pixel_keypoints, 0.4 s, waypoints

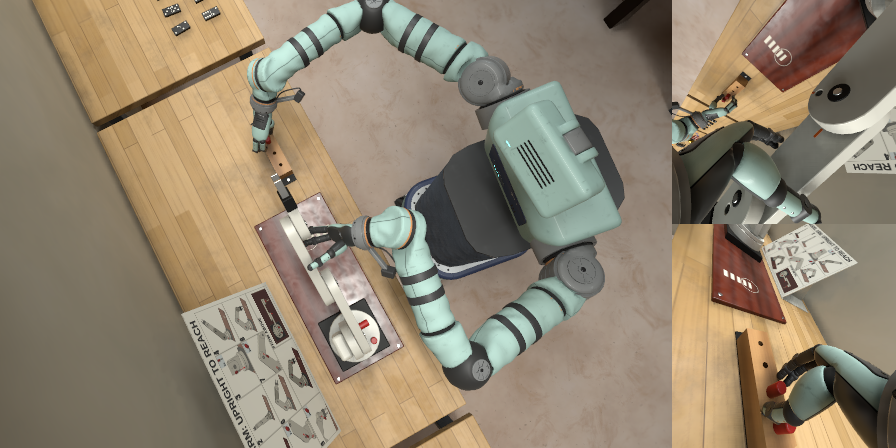R -182 -221 1244, 0 14 99, -37 92 -14, 32, tips 13 17 104, 18 62 105, 4 62 105. L -60 59 940, -88 47 -7, 30 44 -85, 81, tips 13 10 103, 18 -89 104, 4 -90 105. Base. Camera 2055, 0 -14 -99

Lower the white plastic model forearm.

R423350500435359500427389499t500500500i500499500m500500500 L521501500475563501463526500i500500500m500501501 B500500500
